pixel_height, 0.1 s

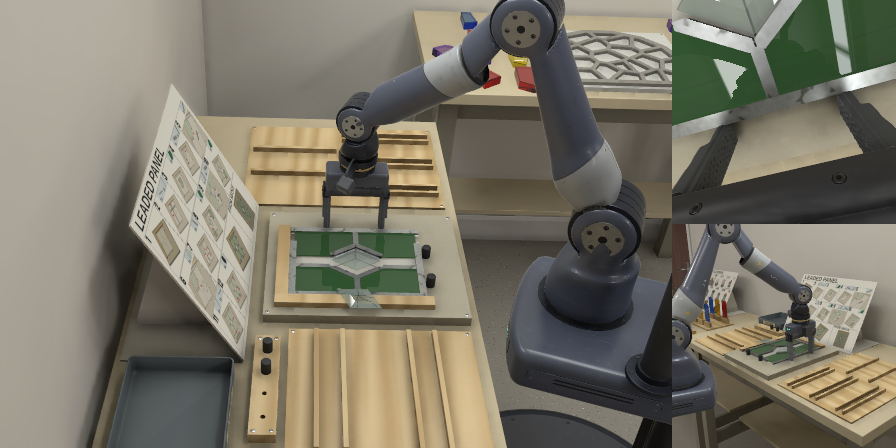R 72 951 1291, 0 100 0, -100 0 -2, 90. Base. Camera 966, 2 60 80, 100 -4 0

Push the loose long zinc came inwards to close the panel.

R353225015500500500500 B500500500
